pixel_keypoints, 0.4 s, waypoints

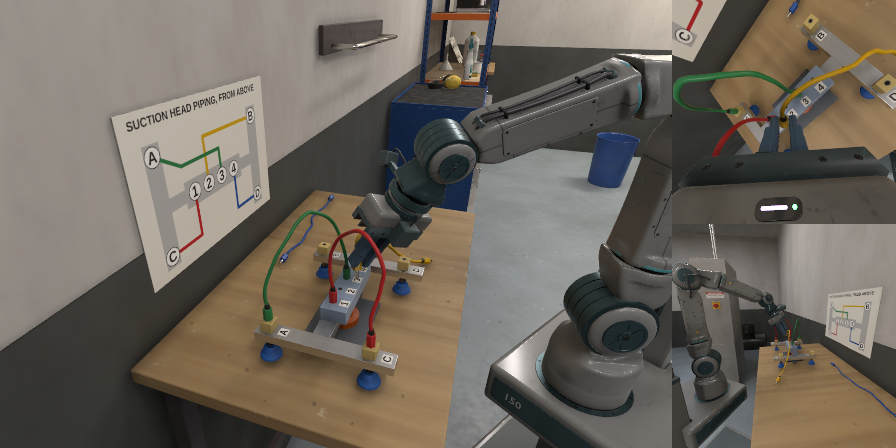R 41 57 680, -47 69 55, 79 7 60, 13. Base. Camera 525, 0 -89 -46

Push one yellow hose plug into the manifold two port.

R561501494509555517516551509 B500500500
